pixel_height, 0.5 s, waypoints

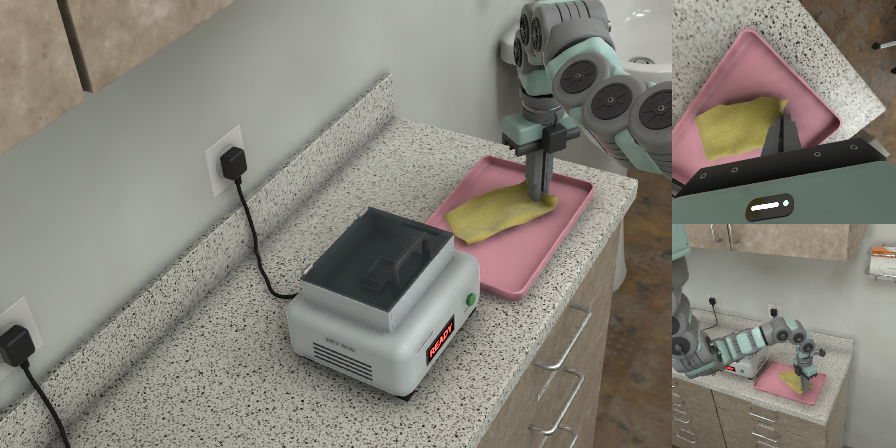R 244 902 1204, 0 100 0, 92 0 40, 3. Base. Camera 928, -5 62 79, 100 9 0

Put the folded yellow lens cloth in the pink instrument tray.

R539180045500500500527 B500500500
